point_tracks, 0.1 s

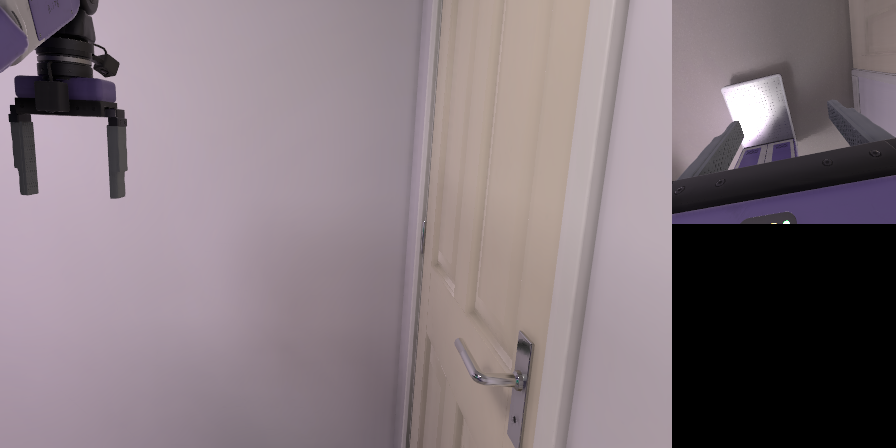R -360 -50 649, -4 98 19, 100 4 0, 110. Camera 1319, 4 -98 -19
0: (66.4, 96.2, 0.626)
1: (25.0, 184.6, 0.649)
2: (119.6, 188.3, 0.648)

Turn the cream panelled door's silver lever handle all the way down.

0: (66.4, 96.2, 0.626)
1: (39.5, 185.2, 0.649)
2: (105.1, 187.8, 0.648)
